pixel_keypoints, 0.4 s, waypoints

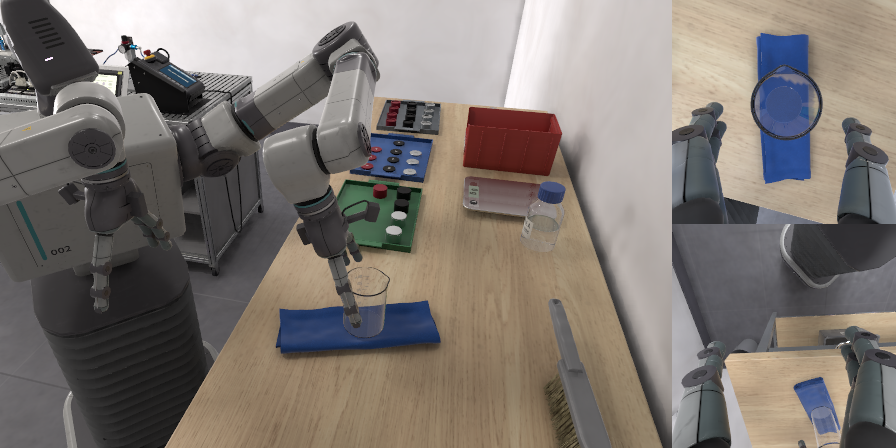R -304 66 719, -1 84 55, 24 -53 81, 126, tips 0 -76 146, 12 74 146, -12 74 147. L 26 96 769, 34 79 51, 1 54 -84, 126, tips 0 75 146, 12 -74 146, -12 -74 147. Camera 602, 0 -84 -55

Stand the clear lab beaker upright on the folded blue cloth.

R278461500t500500500i500500500m500500500 L479417477507556478506477481t500500500i500500501m500500500
